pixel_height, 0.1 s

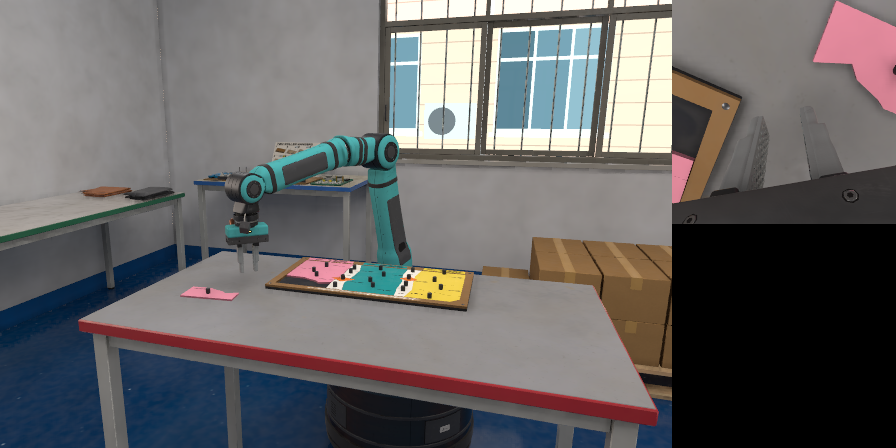R -245 411 1335, 1 100 1, -94 1 -35, 28. Base. Camera 477, 0 21 98, 100 0 0

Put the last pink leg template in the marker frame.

R219272059500499501500
